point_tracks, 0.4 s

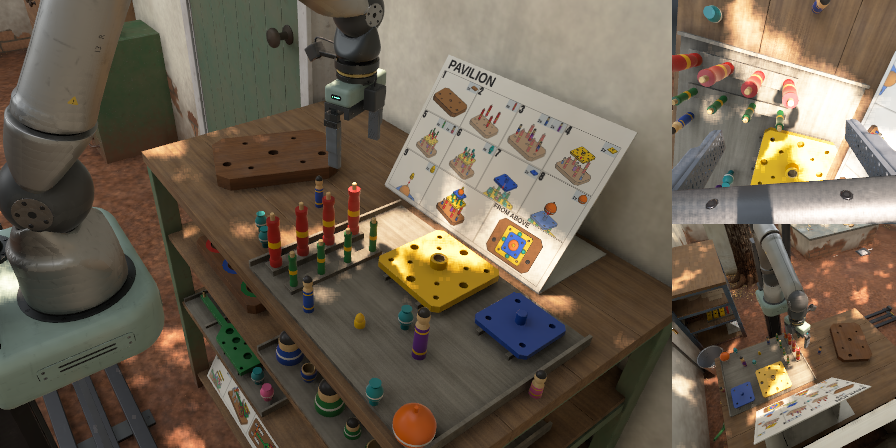R 33 -132 968, 0 81 59, 57 -48 66, 110. Base. Camera 1533, 0 -81 -59
0: (355.6, 76.4, 0.898)
1: (332.1, 160.3, 0.925)
2: (374.5, 130.3, 1.012)
base: (0.000, 0.000, 0.000)

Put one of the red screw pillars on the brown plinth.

0: (356.5, 82.0, 0.907)
1: (342.5, 167.4, 0.927)
2: (366.4, 132.7, 1.026)
